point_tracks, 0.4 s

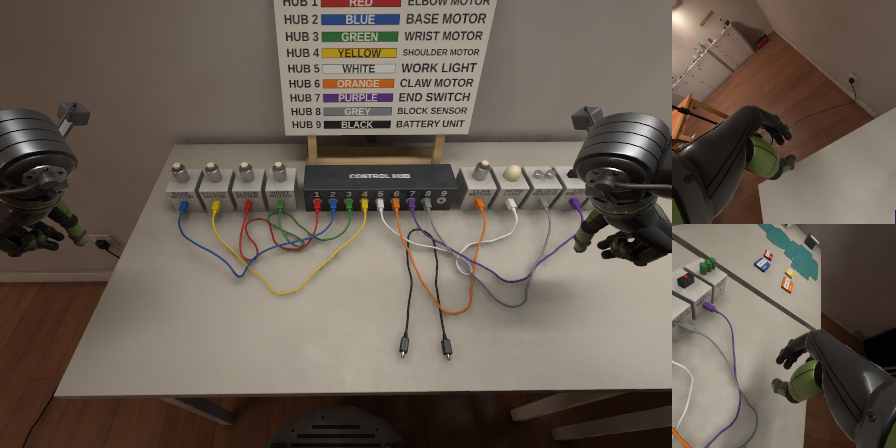R 406 36 495, 0 59 81, 99 8 -6, 22, tips 15 28 124, 24 66 125, 6 65 125, -10 40 66, -22 39 60. L -426 24 497, 0 59 81, 100 0 0, 23, tips 15 -28 124, 24 -66 125, 6 -66 125, -10 -40 66, -21 -39 60. Base. Head 0 52. Camera 551, 0 -62 -79
0: (657.2, 195.4, 0.398)
1: (580.3, 244.8, 0.496)
2: (608.4, 247.1, 0.494)
3: (0.015, 0.028, 0.124)
4: (0.024, 0.066, 0.125)
5: (0.006, 0.065, 0.125)
6: (-0.010, 0.040, 0.066)
7: (-0.022, 0.039, 0.060)
10: (-1.6, 186.6, 0.400)
11: (77.8, 238.5, 0.497)
12: (50.6, 238.4, 0.497)
13: (0.015, -0.028, 0.124)
14: (0.024, -0.066, 0.125)
15: (0.006, -0.066, 0.125)
16: (-0.010, -0.040, 0.066)
17: (-0.021, -0.039, 0.060)
base: (0.000, 0.000, 0.000)
head: (0.000, 0.906)

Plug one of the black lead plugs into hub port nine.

0: (619.7, 211.9, 0.392)
1: (551.1, 253.2, 0.497)
2: (580.3, 267.4, 0.481)
3: (0.015, 0.028, 0.125)
4: (0.024, 0.065, 0.125)
7: (-0.021, 0.039, 0.060)
10: (-1.6, 186.7, 0.401)
11: (77.7, 238.5, 0.498)
12: (50.4, 238.4, 0.498)
